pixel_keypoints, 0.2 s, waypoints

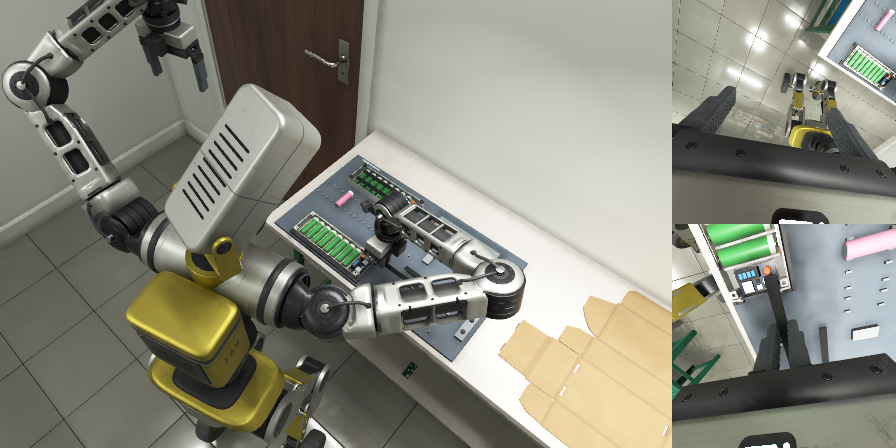R 119 91 1184, -1 60 80, 67 -59 45, 11. L -334 -315 1009, -2 60 80, 90 36 -25, 110. Base. Camera 1076, 2 -60 -80

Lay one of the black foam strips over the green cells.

R531498513525545514531536511 L329201500369293500320267500 B500500500
